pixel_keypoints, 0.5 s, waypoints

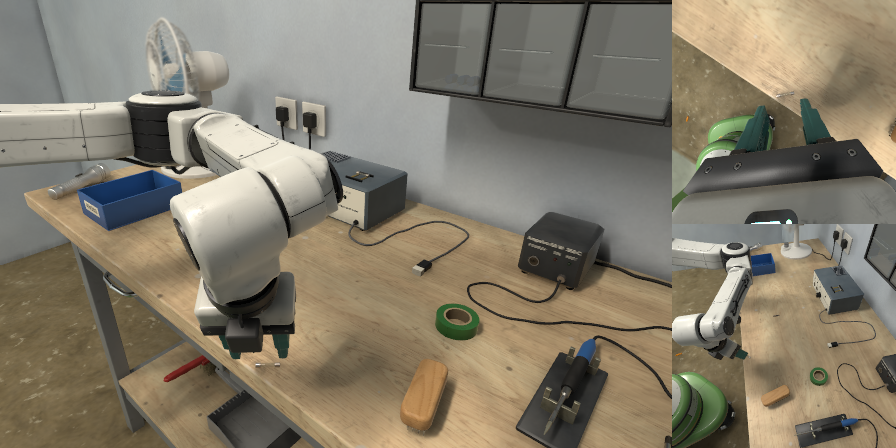R -92 145 528, -2 64 77, 100 -1 3, 45. Camera 1312, 0 -89 -45

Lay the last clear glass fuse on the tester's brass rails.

R420625616407692597456690596
